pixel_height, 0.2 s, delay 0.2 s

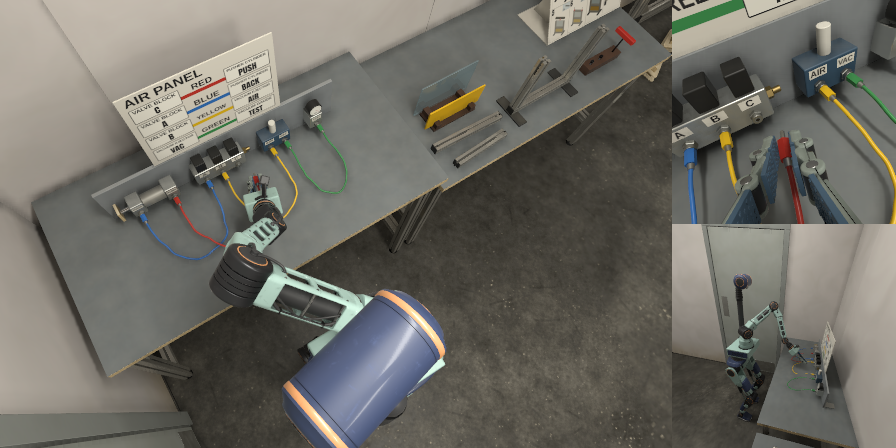R -191 1276 647, -24 58 78, 95 -1 30, 14. Base. Camera 1376, 4 93 37, 100 -4 0

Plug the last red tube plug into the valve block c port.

R246176079499474501486 B500500500
